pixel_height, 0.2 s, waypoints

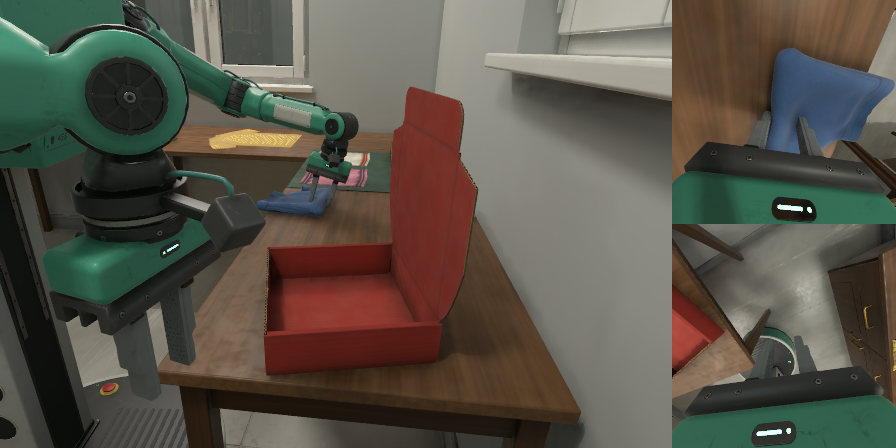R -132 234 266, 0 100 0, -35 0 -94, 30. L -36 386 1093, -25 97 4, -95 -25 16, 38. Base. Camera 404, 1 39 92, 100 -2 0

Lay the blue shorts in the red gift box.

R163363170 L318199017501500505497 B500500500
